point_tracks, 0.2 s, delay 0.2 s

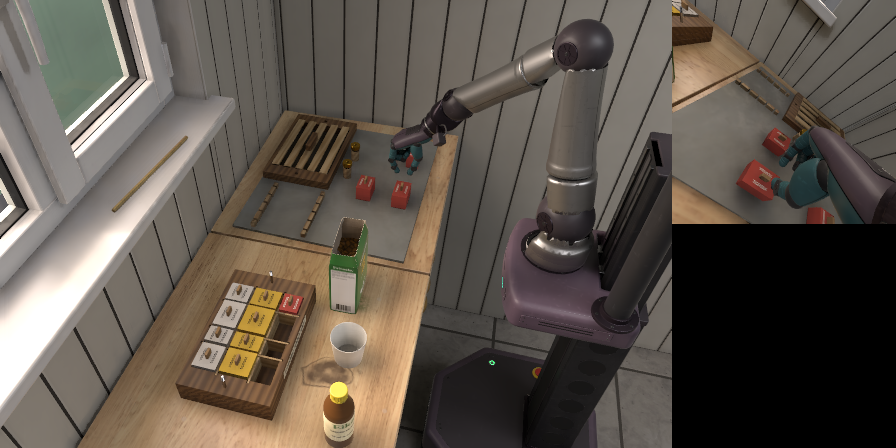R 177 -142 1501, 0 73 69, -96 -18 20, 8, tips 15 30 124, 15 63 125, 6 43 75, -10 40 66, -21 40 59. Base. Camera 1052, -1 -72 -69
0: (406.2, 130.3, 1.419)
1: (407.9, 169.6, 1.499)
2: (397.2, 167.8, 1.504)
3: (0.015, 0.030, 0.124)
4: (0.015, 0.063, 0.125)
5: (0.006, 0.043, 0.075)
6: (-0.010, 0.040, 0.066)
7: (-0.021, 0.040, 0.059)
base: (0.000, 0.000, 0.000)

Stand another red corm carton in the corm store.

0: (405.7, 134.2, 1.426)
1: (407.4, 173.0, 1.506)
2: (396.9, 171.2, 1.512)
6: (-0.010, 0.040, 0.067)
7: (-0.021, 0.040, 0.060)
